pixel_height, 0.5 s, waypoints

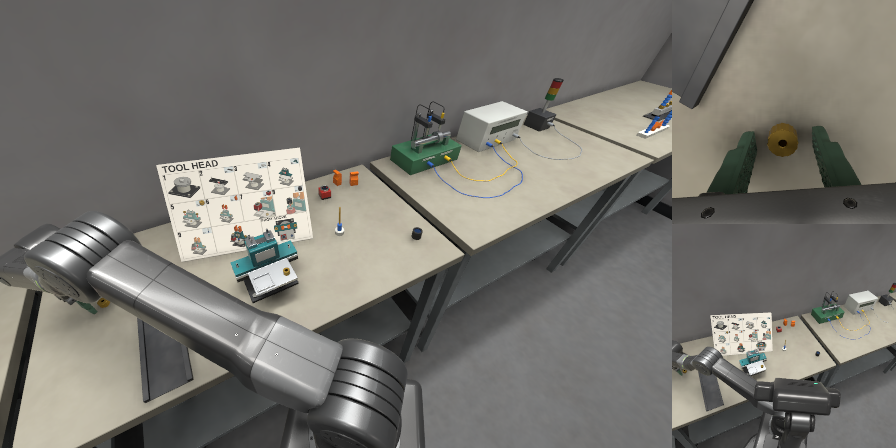R -636 713 457, 0 100 1, -38 0 -92, 48. Base. Camera 736, 0 68 73, 100 0 0

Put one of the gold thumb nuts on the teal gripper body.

R100299026499500500452 B500500500
